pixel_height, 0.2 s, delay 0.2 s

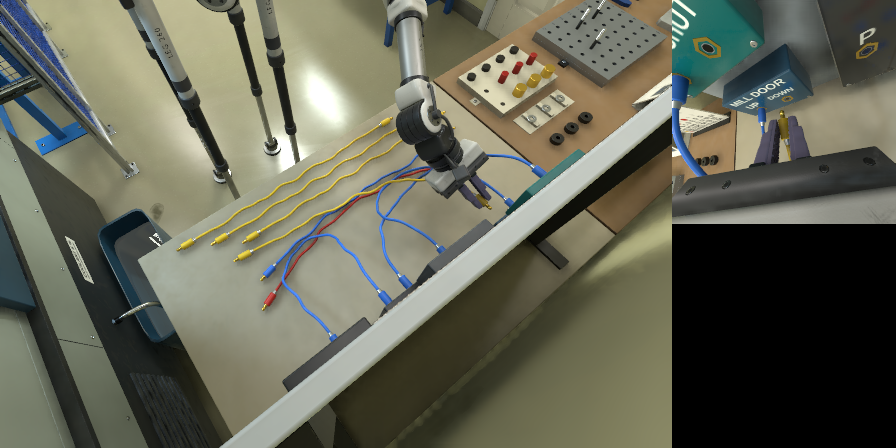R 299 658 369, 68 65 -35, -70 41 -59, 14. Base. Camera 769, -1 90 43, 100 1 0

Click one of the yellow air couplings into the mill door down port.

R482209088501506499486 B500500500
